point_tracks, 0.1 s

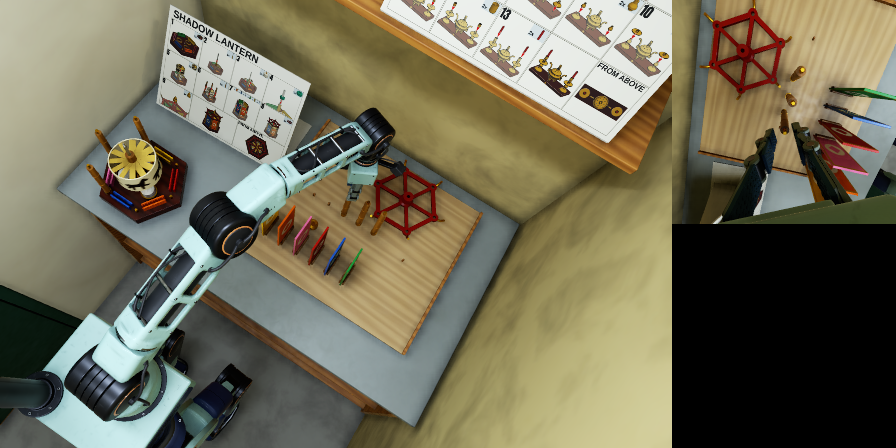R 42 -90 1250, -12 34 93, -4 94 -35, 30. Base. Camera 1321, 12 -33 -93
0: (359.5, 165.7, 1.138)
1: (352.0, 178.2, 1.259)
2: (351.5, 196.3, 1.241)
base: (0.000, 0.000, 0.000)

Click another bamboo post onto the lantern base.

0: (358.4, 171.2, 1.159)
1: (350.9, 182.7, 1.279)
2: (350.4, 200.7, 1.262)
